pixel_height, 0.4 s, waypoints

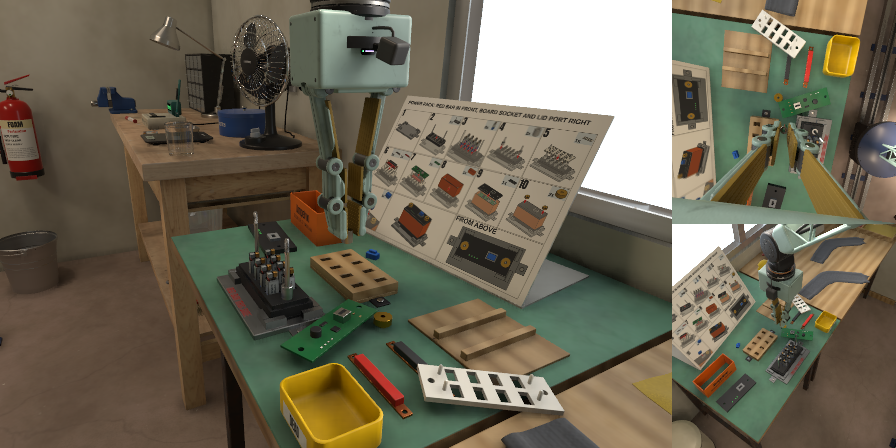R 19 188 548, 2 100 -1, -88 1 -48, 14. Camera 325, 1 34 94, 100 -2 0

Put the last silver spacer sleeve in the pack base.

R254182159500500502495
